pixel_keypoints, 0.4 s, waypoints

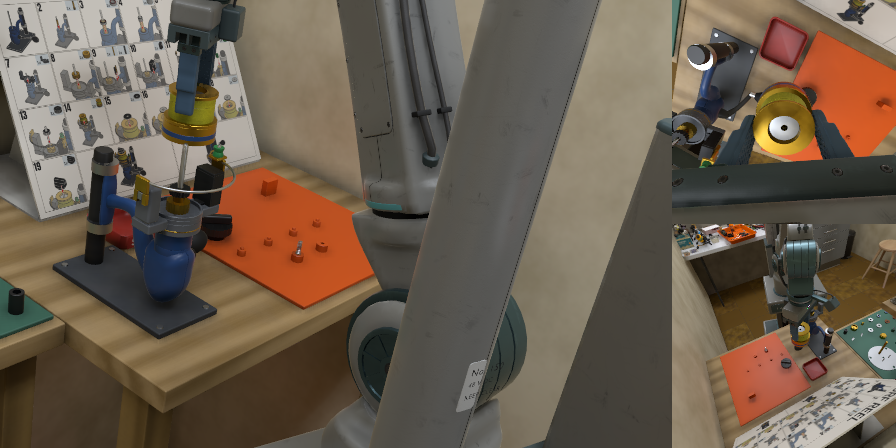R -168 -151 1106, -18 89 42, 14 -40 91, 57. Camera 564, 19 -89 -42

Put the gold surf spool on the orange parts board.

R363243602341387607361364592
